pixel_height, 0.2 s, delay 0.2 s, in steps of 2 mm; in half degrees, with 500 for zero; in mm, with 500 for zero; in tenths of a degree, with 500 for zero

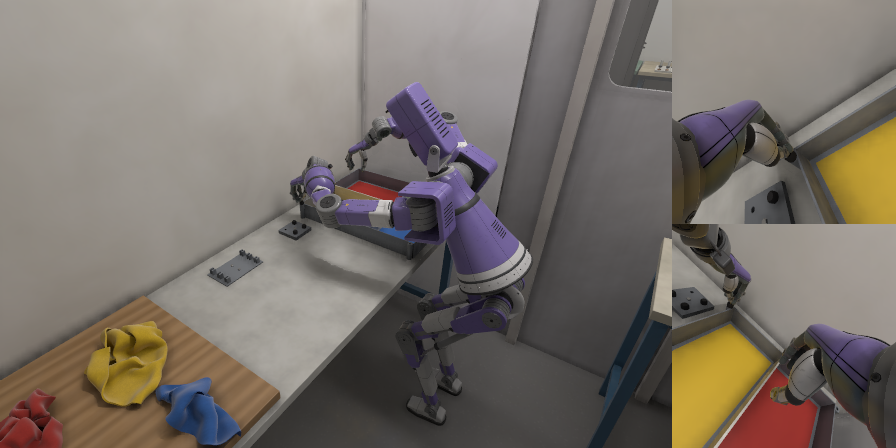R 76 766 1728, 0 100 0, -92 0 40, 39, tips 15 20 125, 21 74 126, 4 74 126, -13 75 122. L -170 861 1624, -3 100 4, 79 5 -61, 0, tips 12 -48 122, 20 -50 124, 4 -50 124, -13 -51 122. Base. Camera 1760, -1 52 85, 100 2 0

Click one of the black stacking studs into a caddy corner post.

R355167496500500500499t500500500i499500500m500500500r500499500 L301198448500500500500t507471483i499519490m501508496r500500500 B500500500
